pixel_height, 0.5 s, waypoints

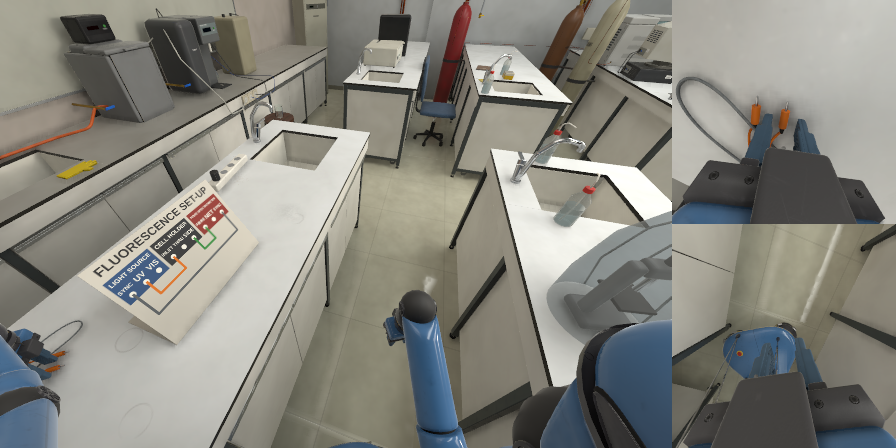R 175 739 304, -2 99 11, 98 -1 20, 31. L -759 729 224, 0 100 0, 36 0 -93, 32. Base. Head -11 43. Camera 753, 0 69 73, 100 0 0

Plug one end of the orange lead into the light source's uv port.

R396337014 L047369011500500500500
